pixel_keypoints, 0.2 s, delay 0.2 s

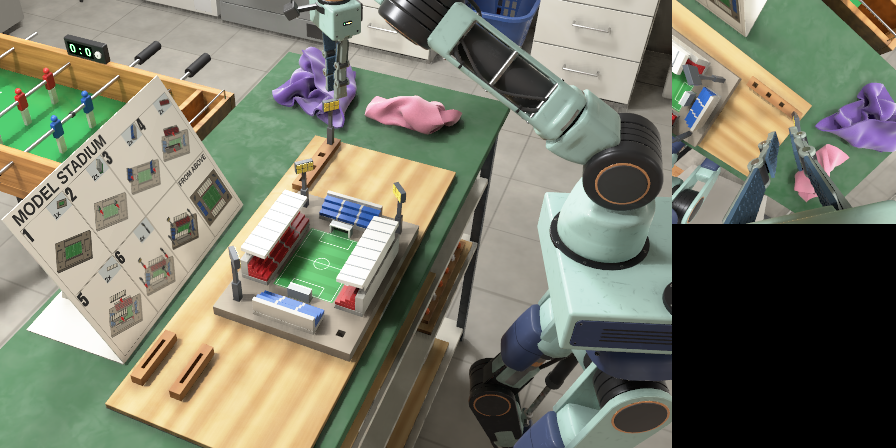R 0 -274 1536, 1 74 67, -47 -58 66, 21. Base. Camera 1016, 0 -74 -67

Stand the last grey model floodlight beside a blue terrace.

R493212520497301519490285519
